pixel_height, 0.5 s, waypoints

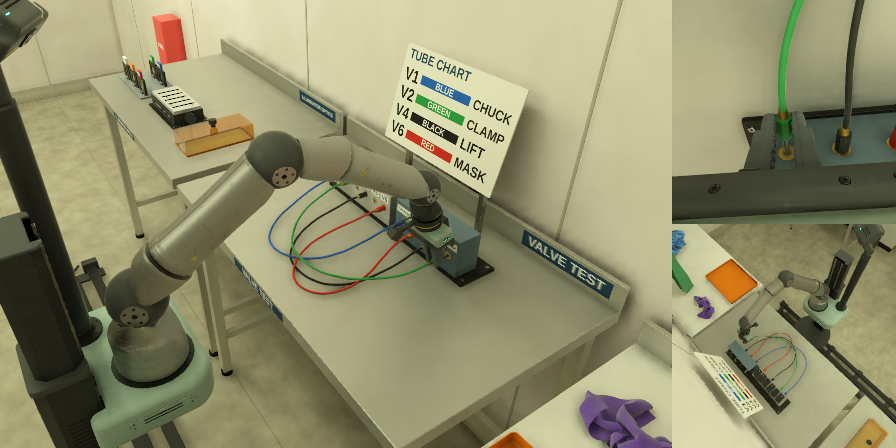R 227 839 1064, 21 97 15, -55 -1 84, 14. Base. Camera 907, 0 57 82, 100 0 0

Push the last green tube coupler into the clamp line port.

R437256069500500500487 B500499500
